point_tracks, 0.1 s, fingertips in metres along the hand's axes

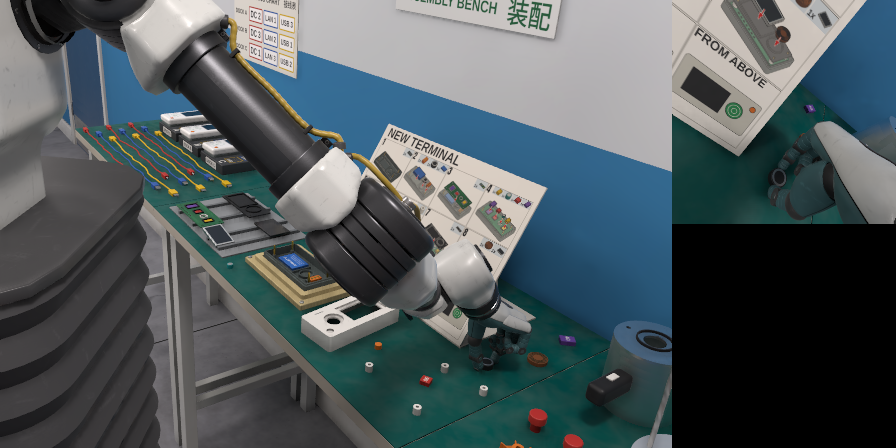R 244 217 1049, -5 91 41, 83 -19 52, 11, tips 15 28 124, 15 64 126, 7 43 74, -10 41 66, -21 39 59. Base. Camera 625, 5 -91 -41
0: (497.8, 293.3, 1.000)
1: (479.7, 360.8, 1.041)
2: (493.3, 355.1, 1.057)
3 thumb: (0.015, 0.028, 0.124)
4 index: (0.015, 0.064, 0.126)
5 middle: (0.007, 0.043, 0.074)
6 ring: (-0.010, 0.041, 0.066)
7 little: (-0.021, 0.039, 0.059)
base: (0.000, 0.000, 0.000)

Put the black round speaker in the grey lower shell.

0: (498.1, 293.9, 1.000)
1: (482.4, 360.4, 1.043)
2: (491.2, 356.7, 1.054)
3 thumb: (0.016, 0.036, 0.122)
4 index: (0.017, 0.056, 0.123)
5 middle: (0.007, 0.043, 0.072)
6 ring: (-0.010, 0.041, 0.063)
7 little: (-0.021, 0.039, 0.057)
